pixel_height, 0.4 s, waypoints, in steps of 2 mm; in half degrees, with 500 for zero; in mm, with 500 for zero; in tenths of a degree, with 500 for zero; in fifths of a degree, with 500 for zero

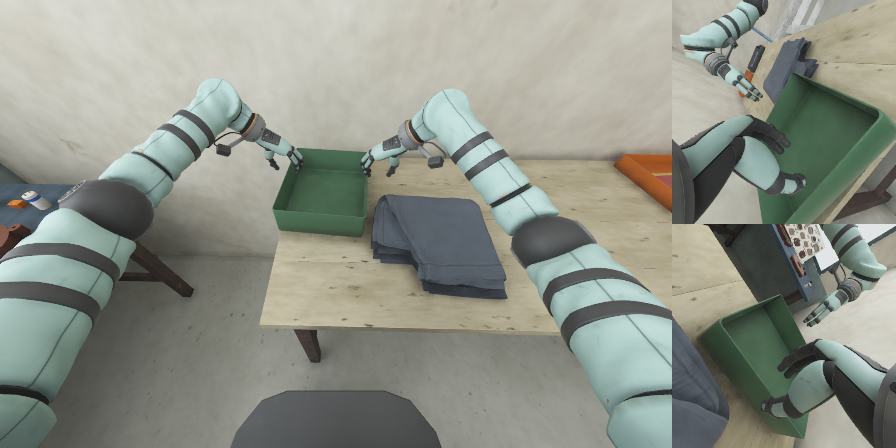R 113 369 481, 3 97 26, -99 0 10, 39, tips 13 13 105, 18 65 105, 3 65 105. L -135 372 507, 2 97 25, -100 0 10, 40, tips 13 -13 104, 18 -65 106, 4 -65 105. Base. Head 0 40. Camera 1320, 0 77 64, 100 0 0

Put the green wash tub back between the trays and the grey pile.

R378172476500500500501t500500500i500500500m500500500 L285167475500500500501t500500500i500500500m500500500 B535517499
